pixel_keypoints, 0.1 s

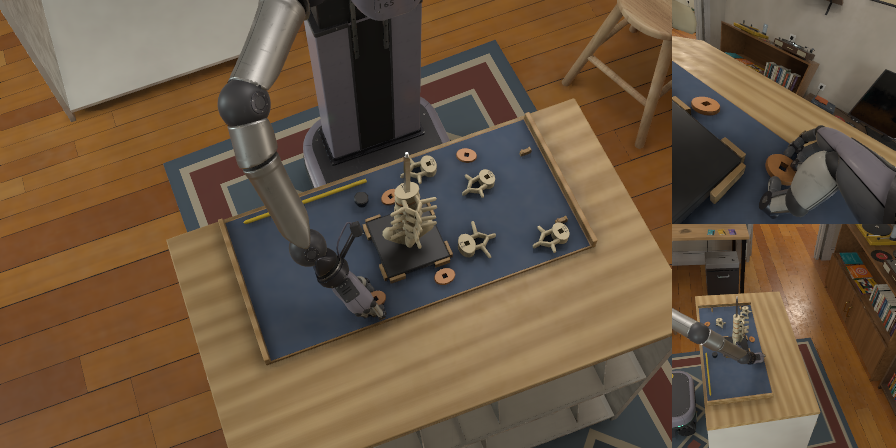R 82 149 1790, 47 20 86, 43 80 -42, 18, tips 14 17 90, 14 59 91, 5 37 63, -8 34 56. Base. Camera 2475, -7 -43 -90

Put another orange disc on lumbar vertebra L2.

R514600500538606499544620502t500508499i502492497m500500498r500500499 B500500500
